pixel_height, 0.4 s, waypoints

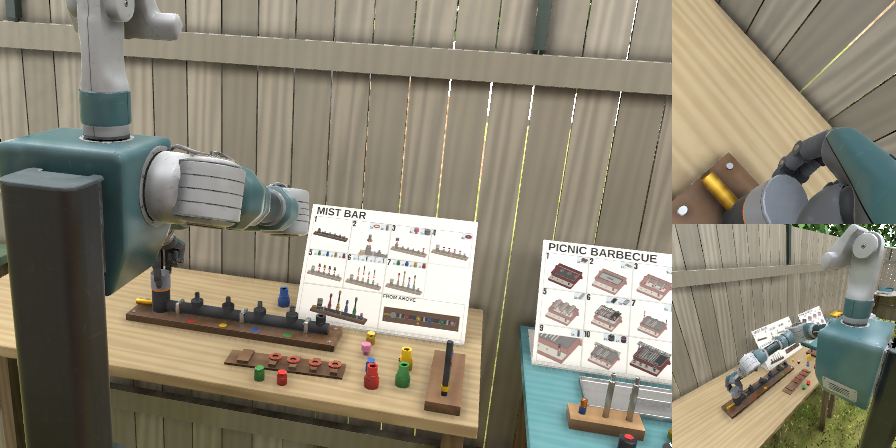R -394 643 1524, 0 100 0, -2 0 100, 40, tips 14 16 124, 23 71 126, 6 71 125, -10 43 56, -22 42 51. Base. Camera 745, 2 30 95, 100 -5 0

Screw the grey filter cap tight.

R159277101499535500485t504519496i500489498m500491497r500499500l501498501 B500500500
